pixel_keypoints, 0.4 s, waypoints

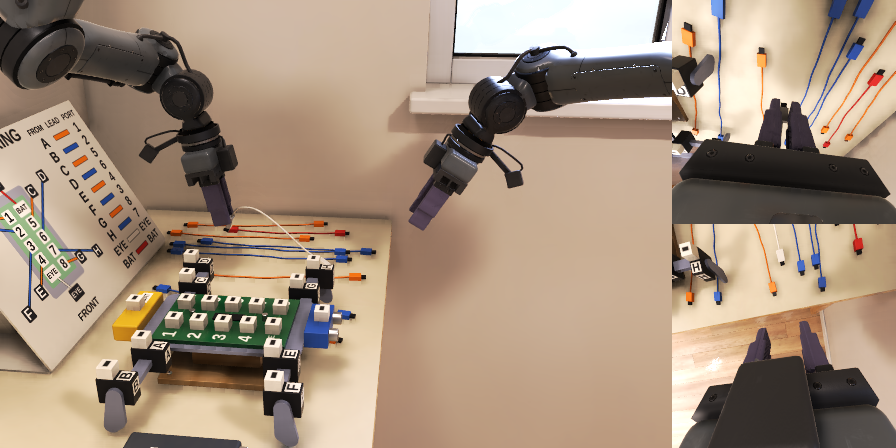R 135 -16 1051, -50 77 39, 13 -38 92, 41. L -190 -14 1100, 21 91 35, 11 -38 92, 13. Base. Camera 504, 0 -92 -38

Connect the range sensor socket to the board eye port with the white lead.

R625393500 L400288457441384446438389456 B500500500
